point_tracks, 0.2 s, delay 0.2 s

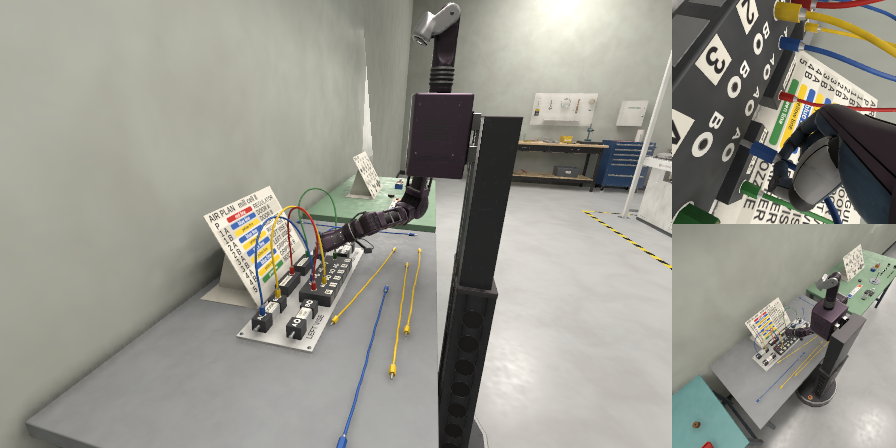R -59 93 1152, -59 34 74, -71 22 -67, 0, tips 14 30 91, 16 45 92, 6 38 53, -9 37 46, -19 35 43. Base. Camera 541, 2 -95 -31
0: (338.5, 239.7, 1.064)
1: (319.8, 249.6, 1.159)
2: (315.4, 251.2, 1.146)
3: (0.014, 0.030, 0.091)
4: (0.016, 0.045, 0.092)
5: (0.006, 0.038, 0.053)
6: (-0.009, 0.037, 0.046)
7: (-0.019, 0.035, 0.043)
base: (0.000, 0.000, 0.000)

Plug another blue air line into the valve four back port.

0: (338.8, 241.1, 1.065)
1: (320.1, 250.9, 1.160)
2: (315.7, 252.5, 1.146)
3: (0.016, 0.043, 0.084)
4: (0.019, 0.033, 0.084)
